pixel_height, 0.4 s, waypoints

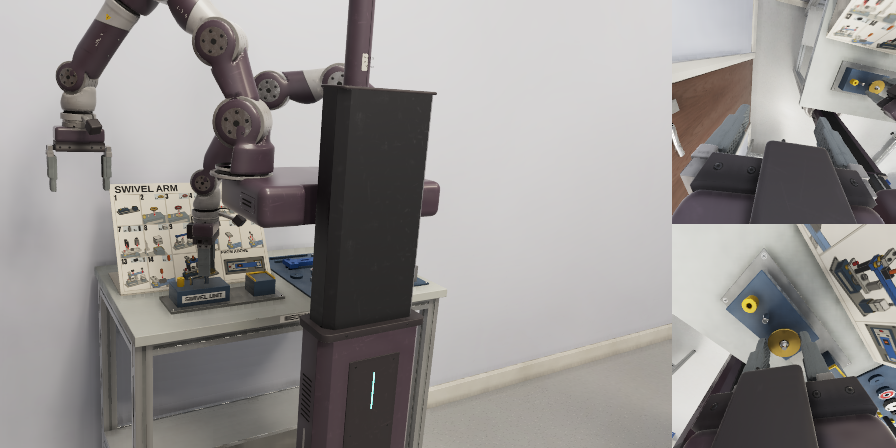R -297 466 1407, 3 100 1, -1 -1 100, 45. L -533 239 1228, 0 100 0, 86 1 51, 94. Base. Camera 551, 2 23 97, 100 -7 0

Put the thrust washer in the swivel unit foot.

R205270077500500500494 L079184312 B500500500
